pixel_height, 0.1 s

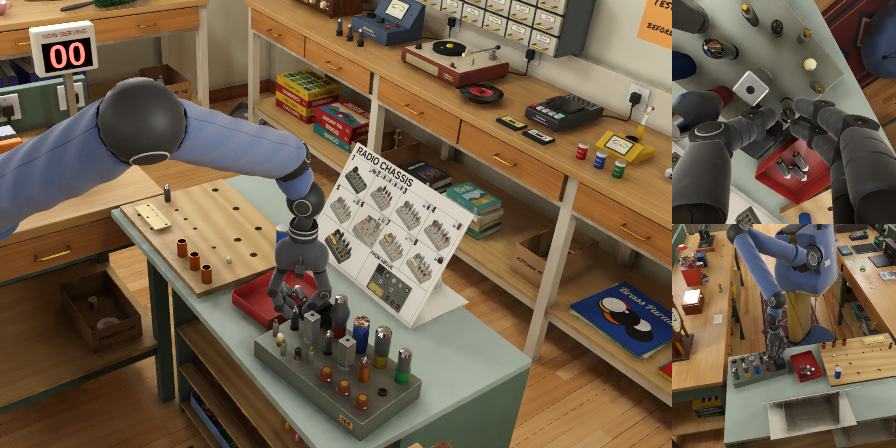R -15 1017 1278, -2 100 -2, -100 -1 8, 16, tips 0 -19 177, 15 19 178, -15 19 178. Base. Camera 1127, 3 53 85, 100 -6 0

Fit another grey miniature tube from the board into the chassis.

R297306110500500500504t500498500i500502500m500502500 B500500500
